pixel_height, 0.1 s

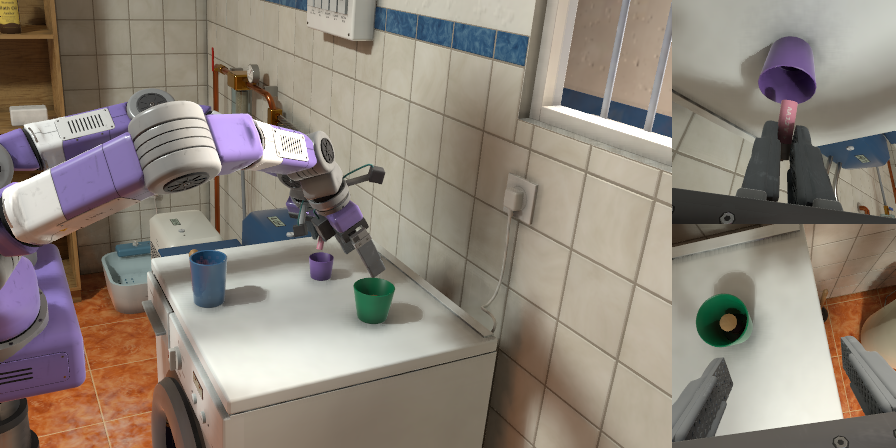R 73 508 1131, 46 86 21, 42 0 -91, 94. L -3 591 1432, 22 83 52, -92 1 38, 13. Camera 699, 2 37 93, 100 -5 0

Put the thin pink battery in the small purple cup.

R361255191 L321232108502502500494
